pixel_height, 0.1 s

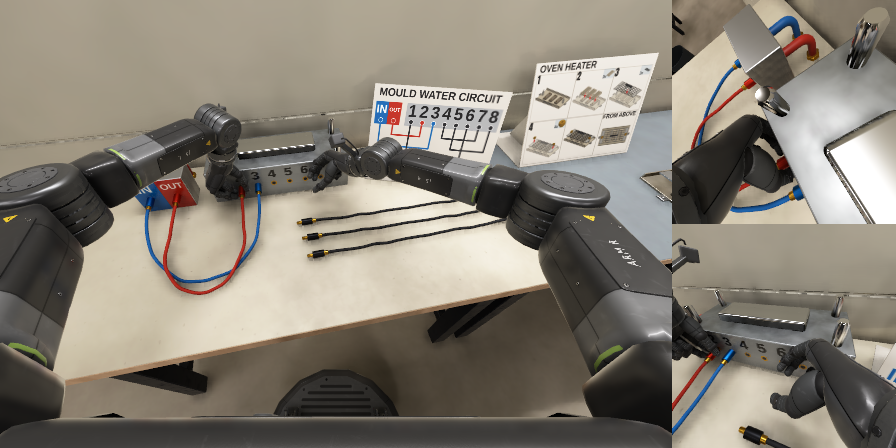R -56 499 527, -63 77 -12, -19 0 98, 34, tips 14 23 125, 24 71 125, 6 72 125, -10 40 66, -21 39 60. L -271 534 530, 37 91 17, 90 -40 19, 24, tips 12 -27 124, 23 -66 126, 6 -65 125, -10 -43 57, -22 -41 51. Base. Head 0 52. Camera 590, 0 79 61, 100 0 0

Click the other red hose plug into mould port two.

R314181090500500500499t500500500i500500500m500500501r500500500l500500500 L239191056496490504503t503501500i500497500m500498500r500502506l501501504 B500500500
